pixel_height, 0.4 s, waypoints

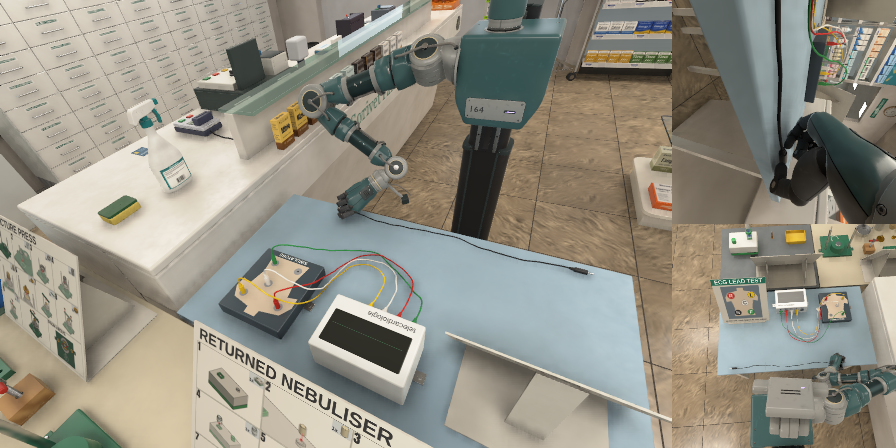R -61 665 834, -71 59 39, -49 0 -87, 12, tips 18 28 106, 18 66 108, 6 44 74, -10 40 66, -21 39 60. Base. Camera 669, -8 66 75, 99 12 0

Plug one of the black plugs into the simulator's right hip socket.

R341209002500500500498t500502500i500498499m500500500r500500500l500500500 B500500500
